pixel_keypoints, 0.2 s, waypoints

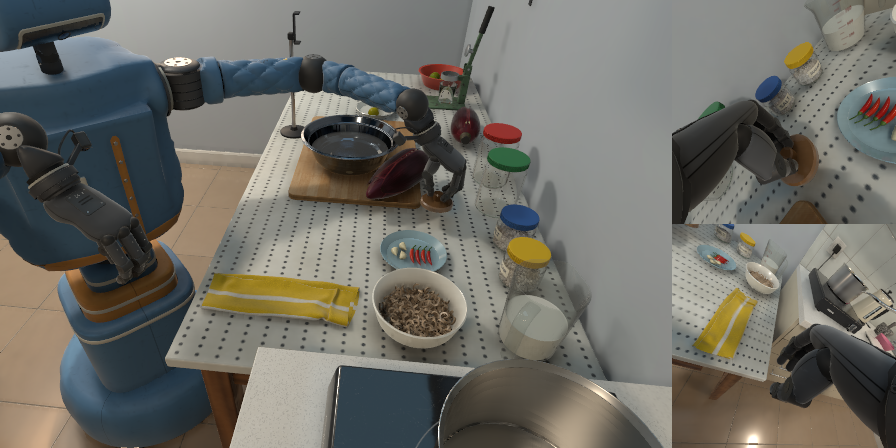R -333 57 682, -3 79 61, 92 26 -29, 29, tips 17 24 123, 26 70 125, 6 70 125, -15 70 121. L 252 -72 1033, -2 79 61, -90 -28 32, 15, tips 17 -23 124, 24 -55 124, 6 -54 125, -13 -48 121. Camera 647, 3 -79 -61

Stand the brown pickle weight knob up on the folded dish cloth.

R267459500t500500500i501501500m500500500r500500500 L613386500599452498608455502t500487497i500506498m500506497r500500500
